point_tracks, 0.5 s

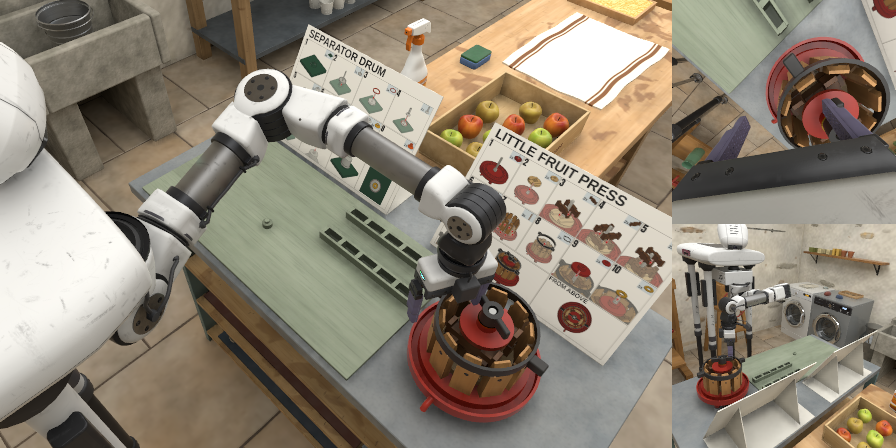R 178 133 865, -2 66 75, 95 -22 22, 102. Base. Camera 931, 2 -66 -75
0: (457.6, 260.0, 0.775)
1: (409.3, 313.6, 0.852)
2: (476.2, 294.9, 0.878)
base: (0.000, 0.000, 0.000)

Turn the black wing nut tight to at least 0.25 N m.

0: (473.7, 244.4, 0.795)
1: (425.3, 298.3, 0.872)
2: (490.3, 280.2, 0.898)
